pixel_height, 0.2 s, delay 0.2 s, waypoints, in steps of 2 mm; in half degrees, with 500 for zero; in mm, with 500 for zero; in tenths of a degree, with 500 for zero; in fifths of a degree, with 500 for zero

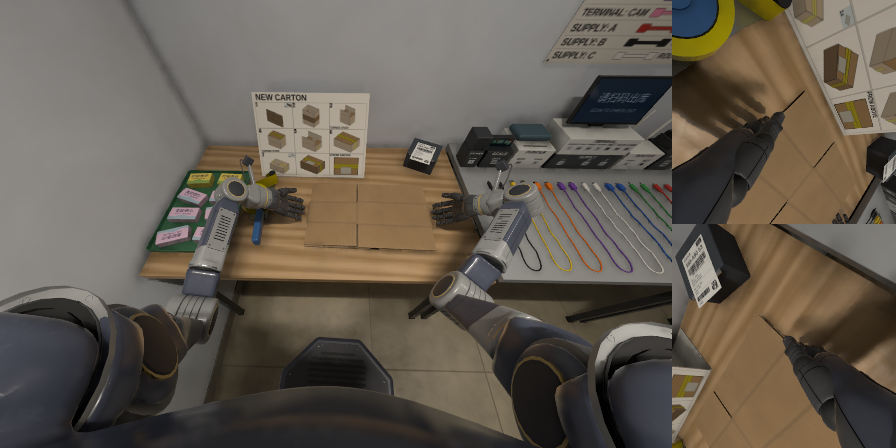R 303 564 461, -93 25 26, 34 85 39, 28, tips 56 104 74, 26 141 101, 5 153 102, -17 145 98, -40 123 85. L -87 556 479, 98 10 15, 16 -90 -41, 30, tips 55 -104 74, 27 -144 97, 4 -154 102, -17 -145 98, -40 -123 85. Base. Head 3 56. Camera 1435, 0 83 56, 100 0 0

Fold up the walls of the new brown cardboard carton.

R421201436500500500499i501503496r500501500l500500500 L316197438500500500501t500500500i500501501m500501500r500500500l500500500 B500500500 E503497
